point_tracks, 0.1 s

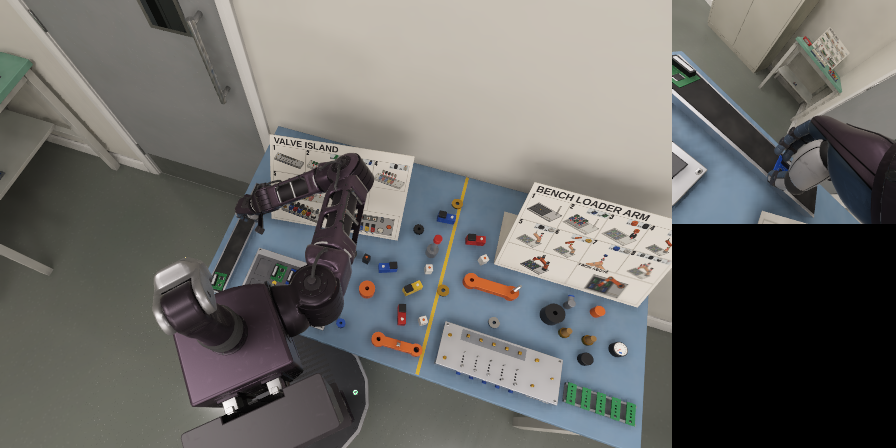R -261 -17 1287, 8 36 93, -95 -27 18, 20, tips 13 23 105, 20 56 105, 5 56 105, -8 34 55, -17 33 50. Base. Camera 2076, -3 -41 -91
0: (239.1, 201.5, 1.176)
1: (256.4, 219.2, 1.284)
2: (244.6, 215.8, 1.291)
3: (0.013, 0.023, 0.105)
4: (0.020, 0.056, 0.105)
5: (0.005, 0.056, 0.105)
6: (-0.008, 0.034, 0.055)
7: (-0.017, 0.033, 0.050)
base: (0.000, 0.000, 0.000)

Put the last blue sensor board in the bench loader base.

0: (235.0, 186.8, 1.192)
1: (251.3, 206.6, 1.299)
2: (239.6, 203.1, 1.306)
3: (0.013, 0.023, 0.104)
5: (0.005, 0.055, 0.105)
7: (-0.017, 0.032, 0.049)
